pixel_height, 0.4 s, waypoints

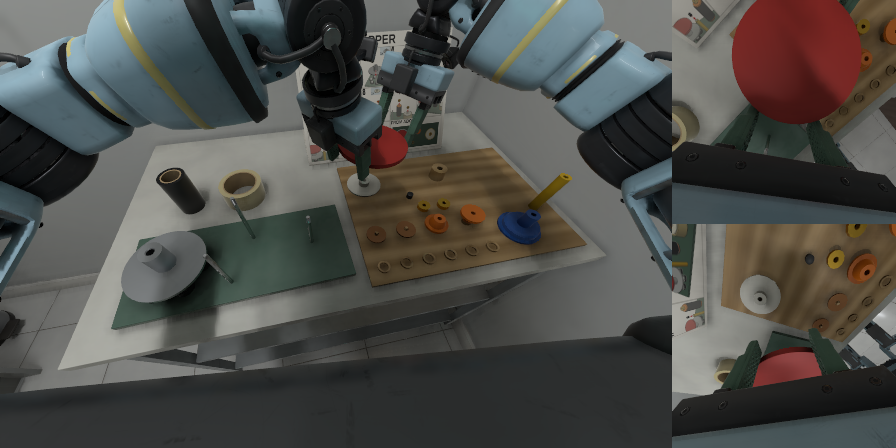R 113 259 410, -20 97 -16, 71 3 -70, 61. L 20 254 314, 17 96 20, 71 2 -70, 61. Base. Head -5 54. Camera 441, 0 81 58, 100 0 0

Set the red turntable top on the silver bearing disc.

R390133183499499500499 L348160187501500499499 B498505500
